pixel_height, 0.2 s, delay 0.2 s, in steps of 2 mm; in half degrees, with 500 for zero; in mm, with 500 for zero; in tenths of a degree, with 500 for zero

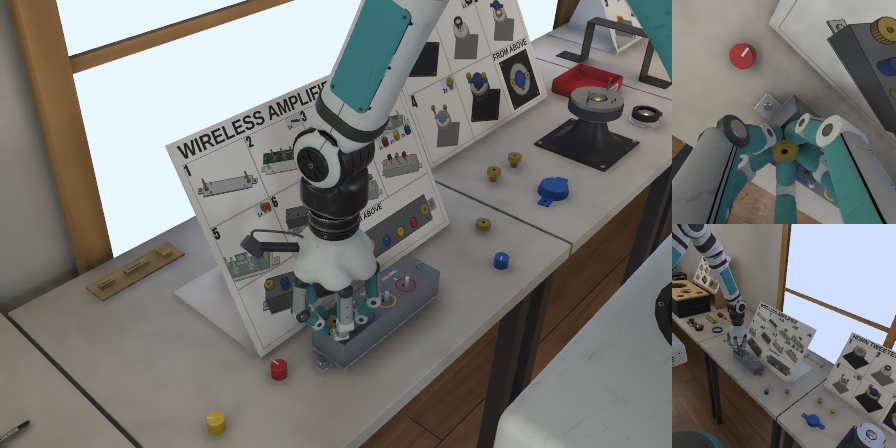R -1 644 687, 0 100 0, 83 0 56, 18, tips 0 -16 146, 15 -6 146, 11 14 146, -9 15 146, -15 -6 145. Base. Camera 1505, 0 58 81, 100 0 0

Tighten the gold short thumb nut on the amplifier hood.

R335320430500503500482t500506496i491505495m494492495r505490494l509504495 B500500500
